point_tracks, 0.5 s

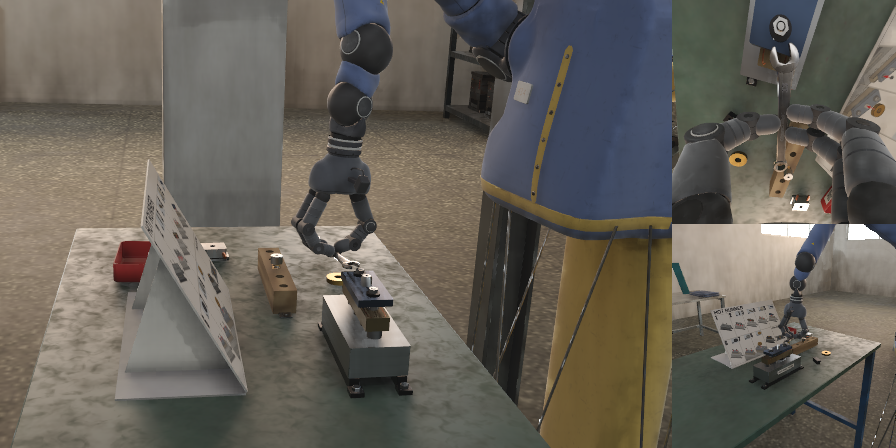R -8 49 1456, -12 96 25, -90 0 -43, 5, tips 0 -16 159, 15 12 161, -15 12 160. Base. Camera 604, 5 -96 -29
0: (338.6, 185.0, 1.426)
1: (336.9, 250.8, 1.462)
2: (323.9, 251.0, 1.451)
3: (0.000, -0.016, 0.159)
4: (0.015, 0.012, 0.161)
5: (-0.015, 0.012, 0.160)
base: (0.000, 0.000, 0.000)

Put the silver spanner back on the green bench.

0: (334.1, 176.8, 1.433)
1: (330.6, 242.4, 1.468)
2: (320.2, 242.3, 1.461)
3: (0.000, -0.012, 0.156)
4: (0.015, 0.008, 0.158)
5: (-0.015, 0.009, 0.159)
